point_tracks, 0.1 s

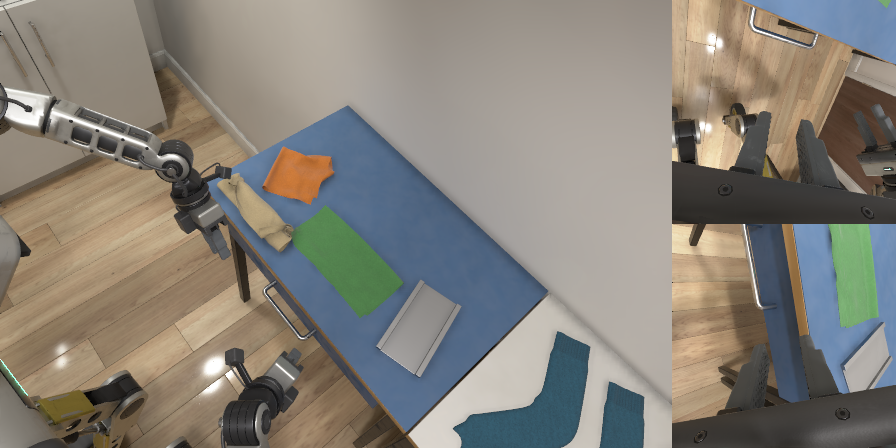R -92 269 902, 21 -15 97, 60 -76 -25, 30. L -235 52 935, 24 78 58, 66 31 -69, 26. Base. Camera 1789, 11 -52 -85
0: (266.1, 391.9, 0.786)
1: (280.7, 369.6, 0.908)
2: (295.5, 352.1, 0.896)
10: (194.2, 200.6, 0.865)
11: (224.4, 252.6, 0.919)
12: (213.5, 244.8, 0.950)
base: (0.000, 0.000, 0.000)

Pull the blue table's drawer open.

0: (264.3, 393.3, 0.807)
1: (278.0, 367.1, 0.929)
2: (292.3, 349.8, 0.913)
10: (194.2, 200.6, 0.865)
11: (224.4, 252.6, 0.919)
12: (213.5, 244.7, 0.950)
